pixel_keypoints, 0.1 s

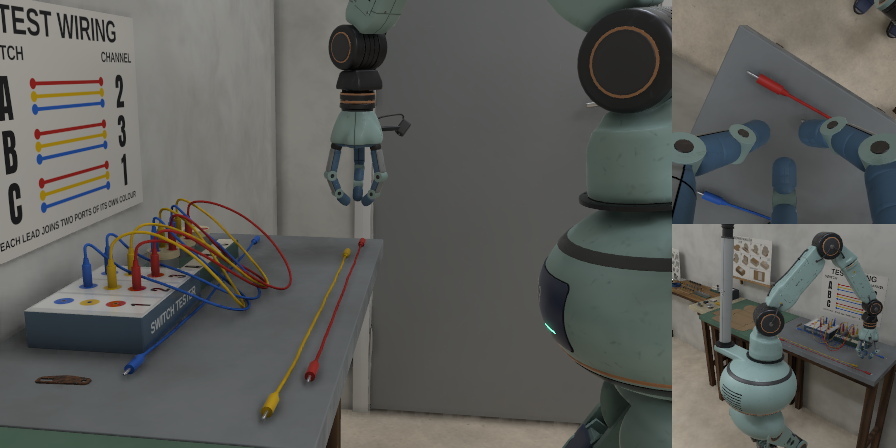R 36 -49 1204, 0 97 25, -12 25 -96, 24, tips 0 -20 146, 17 10 147, -17 10 147. Base. Camera 308, 0 -98 -22

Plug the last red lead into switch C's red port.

R523386509524482510521492510t500500500i500500500m500500500 B500500500
